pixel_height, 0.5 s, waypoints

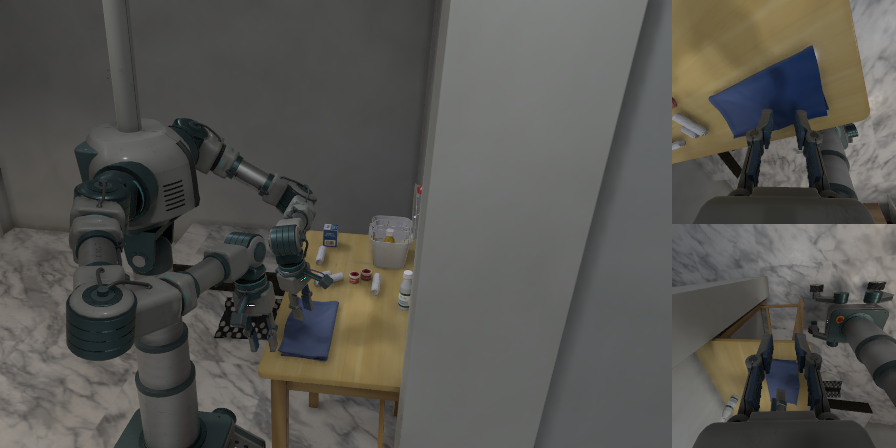R -125 726 942, 15 99 -2, -98 15 13, 28. L -55 799 1175, 18 97 15, -53 22 -82, 28. Base. Camera 909, 2 43 90, 100 -4 0

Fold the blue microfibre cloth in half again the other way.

R262342182 L302330080492461510500 B500500500
